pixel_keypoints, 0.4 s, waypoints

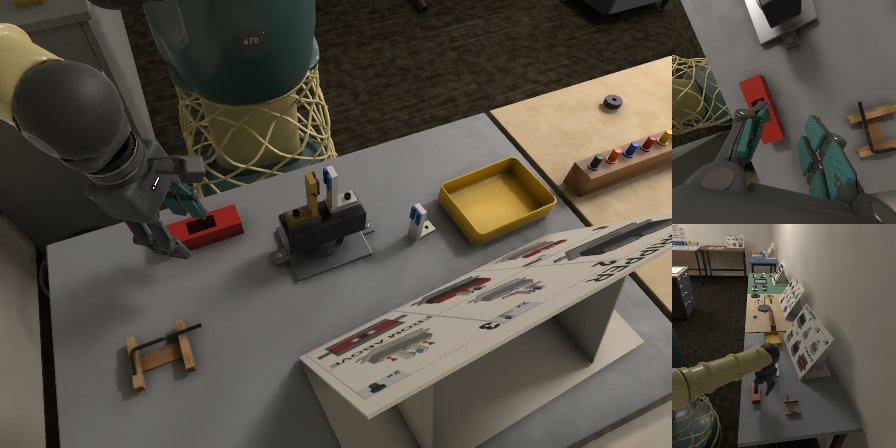R -213 4 626, 11 46 88, -24 87 -43, 49. Camera 601, 0 -58 -81

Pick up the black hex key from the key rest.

R265463444346499440310555467
